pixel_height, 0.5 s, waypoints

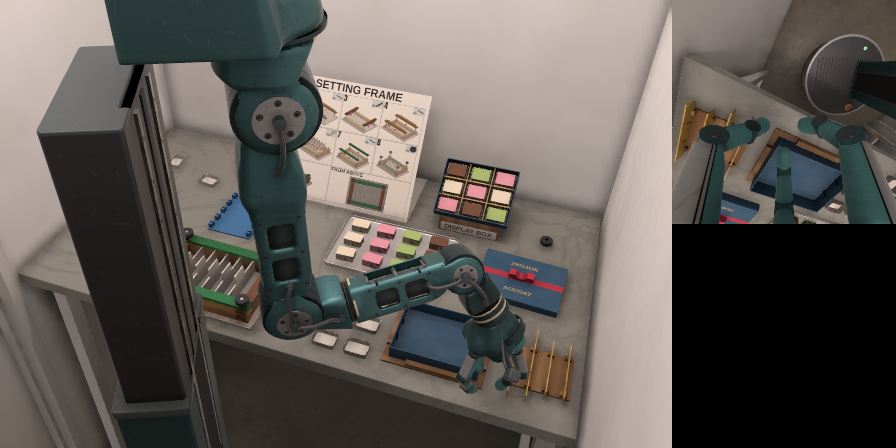R 252 937 731, 0 100 0, -92 0 39, 39, tips 0 -28 152, 24 14 152, -24 14 153. Base. Camera 1012, 0 63 78, 100 0 0

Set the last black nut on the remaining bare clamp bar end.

R483376075500500500500i500500500m500500500 B536503588
